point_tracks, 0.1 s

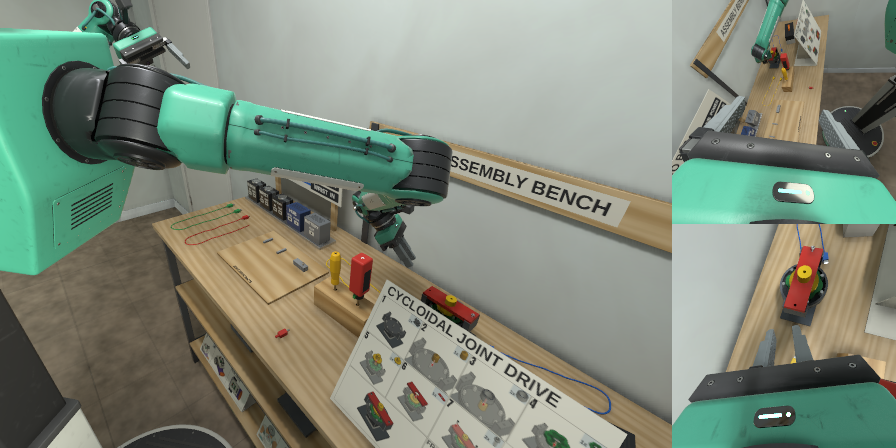R 206 99 955, 56 81 18, -39 45 -80, 25. L -441 -391 884, 71 70 -2, -64 64 -42, 110. Base. Camera 721, 4 -87 -50
0: (385.6, 224.0, 0.933)
1: (410.1, 254.2, 0.973)
2: (406.7, 262.8, 0.937)
10: (132.9, 40.6, 0.887)
11: (143.2, 84.1, 0.857)
12: (185.9, 61.4, 0.912)
base: (0.000, 0.000, 0.000)

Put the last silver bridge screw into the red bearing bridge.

0: (368.1, 219.1, 0.956)
1: (392.7, 247.5, 1.003)
2: (389.5, 256.7, 0.962)
10: (133.0, 40.7, 0.887)
11: (143.3, 84.2, 0.857)
12: (185.9, 61.4, 0.912)
